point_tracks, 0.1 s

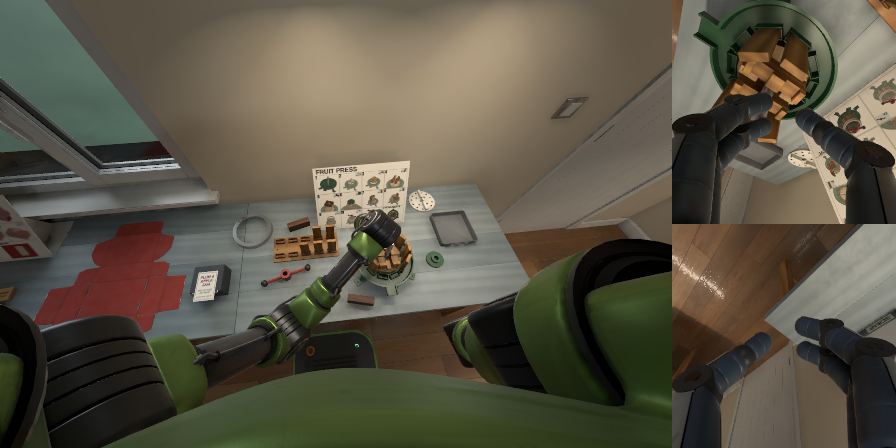R 684 225 606, 10 38 92, -83 -48 29, 19, tips 0 -19 145, 12 18 146, -12 18 146. L 127 61 779, 26 42 87, -59 -64 49, 19, tips 0 18 145, 12 -18 147, -12 -17 146. Base. Head -6 59. Camera 950, 0 -51 -86
0: (638.4, 303.8, 0.496)
1: (596.1, 310.3, 0.601)
2: (579.4, 301.8, 0.612)
3: (0.000, -0.019, 0.145)
4: (0.012, 0.018, 0.146)
5: (-0.012, 0.018, 0.146)
10: (366.7, 226.4, 0.675)
11: (367.9, 236.7, 0.789)
12: (375.3, 244.3, 0.770)
13: (0.000, 0.018, 0.145)
14: (0.012, -0.018, 0.147)
15: (-0.012, -0.017, 0.146)
base: (0.000, 0.000, 0.000)
head: (-0.101, 1.029)

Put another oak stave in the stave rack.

0: (638.5, 303.8, 0.496)
1: (596.1, 310.3, 0.601)
2: (579.4, 301.8, 0.612)
3: (0.000, -0.018, 0.145)
5: (-0.012, 0.017, 0.146)
10: (393.7, 232.5, 0.660)
11: (389.4, 241.4, 0.775)
12: (398.9, 248.2, 0.758)
14: (0.012, -0.017, 0.146)
